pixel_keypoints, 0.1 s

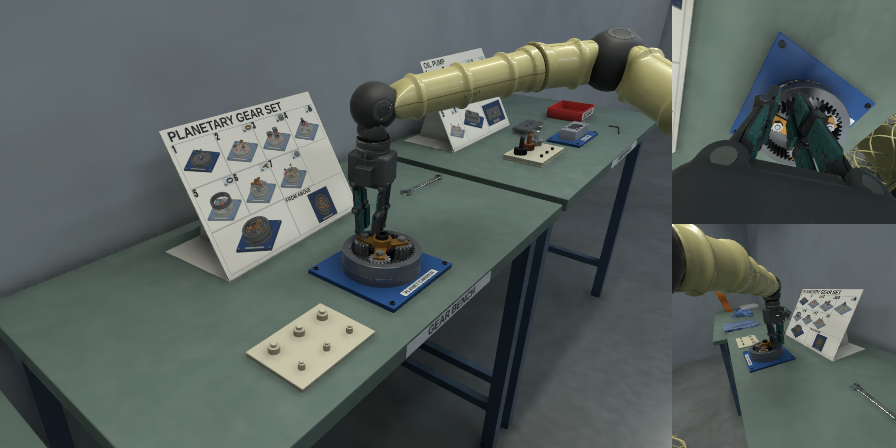R 68 -3 1024, 0 90 44, 90 19 -38, 20. Base. Camera 530, 0 -90 -44

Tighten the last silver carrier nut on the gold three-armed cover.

R529410503516496496540496510 B500500500
